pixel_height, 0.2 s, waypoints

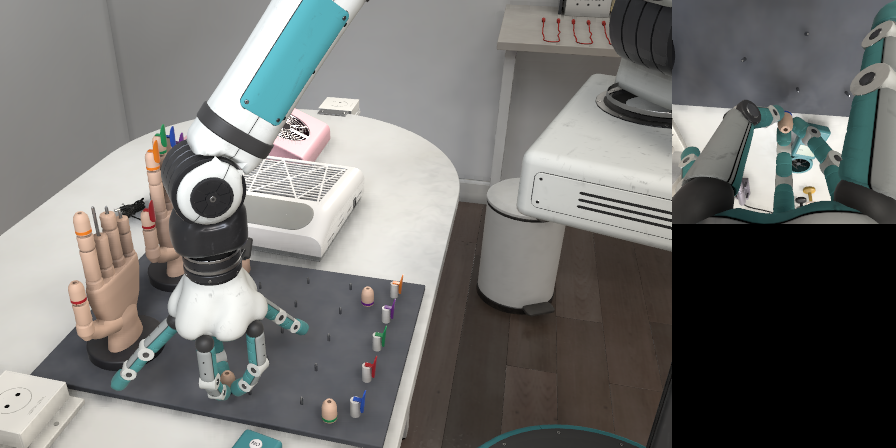R -129 546 596, 0 100 0, 44 -1 -90, 12, tips 0 -13 146, 109 -36 133, 9 12 147, -8 11 147, -111 -36 131. Camera 598, 0 50 87, 100 1 0

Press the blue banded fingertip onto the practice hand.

R212345093500487500501t500529477i494502504m482477479r515478480l506502505
